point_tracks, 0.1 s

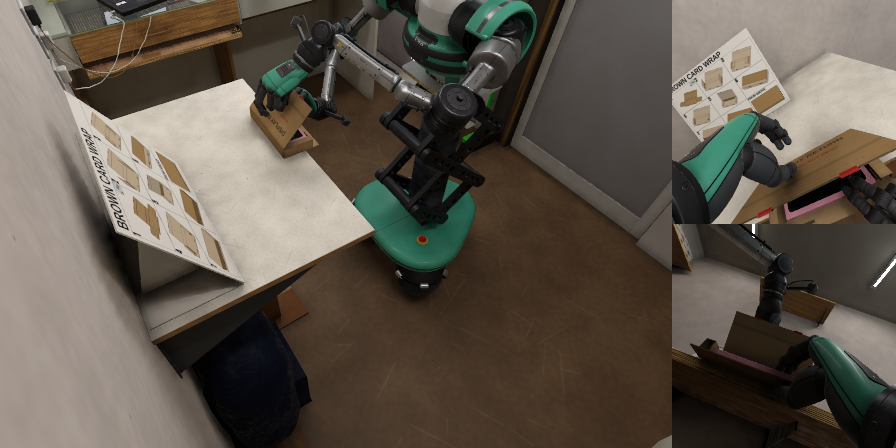R -138 -303 1210, -58 63 -52, -1 -64 -76, 15, tips 14 31 124, 23 61 125, 6 61 125, -10 43 56, -22 42 50. L -158 -291 1091, -20 60 78, 84 -30 45, 27, tips 15 -26 125, 24 -68 125, 6 -69 126, -10 -40 66, -22 -39 60. Base. Camera 1694, -1 -64 -77
0: (311.5, 93.7, 1.273)
1: (286.1, 119.1, 1.223)
2: (284.9, 108.8, 1.197)
3: (0.014, 0.031, 0.124)
4: (0.023, 0.061, 0.125)
5: (0.006, 0.061, 0.125)
6: (-0.010, 0.043, 0.056)
7: (-0.022, 0.042, 0.050)
10: (276.7, 65.0, 0.998)
11: (280.6, 105.5, 1.102)
12: (263.5, 108.8, 1.081)
13: (0.015, -0.026, 0.125)
14: (0.024, -0.068, 0.125)
15: (0.006, -0.069, 0.126)
16: (-0.010, -0.040, 0.066)
17: (-0.022, -0.039, 0.060)
base: (0.000, 0.000, 0.000)

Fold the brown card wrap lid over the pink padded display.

0: (311.5, 93.6, 1.273)
1: (285.7, 116.9, 1.217)
2: (285.1, 110.9, 1.202)
3: (0.016, 0.052, 0.117)
4: (0.022, 0.052, 0.121)
5: (0.005, 0.051, 0.120)
6: (-0.011, 0.043, 0.056)
7: (-0.021, 0.041, 0.051)
10: (275.3, 67.2, 1.004)
11: (281.4, 106.5, 1.109)
12: (263.6, 110.6, 1.089)
13: (0.015, -0.025, 0.125)
14: (0.023, -0.068, 0.125)
15: (0.006, -0.069, 0.125)
17: (-0.021, -0.039, 0.060)
